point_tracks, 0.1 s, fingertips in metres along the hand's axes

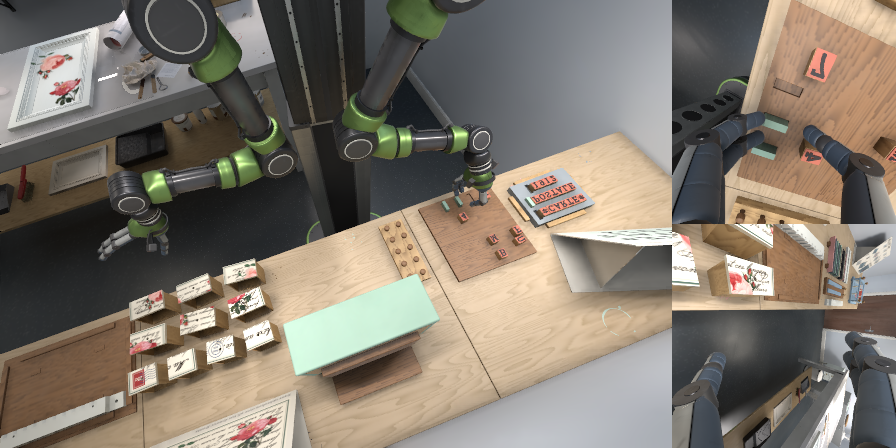R -554 77 829, -61 64 47, -64 -5 -77, 126, tips 0 -75 146, 12 74 147, -12 74 147. L 437 -90 1001, 7 43 90, 57 72 -39, 42, tips 0 30 146, 12 -29 147, -12 -29 146. Base. Camera 1799, -10 -45 -89
0: (148.8, 222.9, 0.773)
1: (163.6, 250.2, 0.885)
2: (102.6, 251.5, 0.773)
3 thumb: (0.000, -0.075, 0.146)
4 index: (0.012, 0.074, 0.147)
5 middle: (-0.012, 0.074, 0.147)
10: (478.2, 175.7, 0.893)
11: (472.2, 202.4, 0.989)
12: (458.6, 189.8, 1.013)
13 thumb: (0.000, 0.030, 0.146)
14 index: (0.012, -0.029, 0.147)
15 middle: (-0.012, -0.029, 0.146)
base: (0.000, 0.000, 0.000)

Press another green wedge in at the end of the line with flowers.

0: (148.9, 222.9, 0.773)
1: (163.7, 250.2, 0.885)
2: (102.7, 251.5, 0.773)
10: (470.9, 176.9, 0.903)
11: (465.1, 203.4, 1.000)
12: (452.0, 190.5, 1.024)
13 thumb: (0.000, 0.030, 0.145)
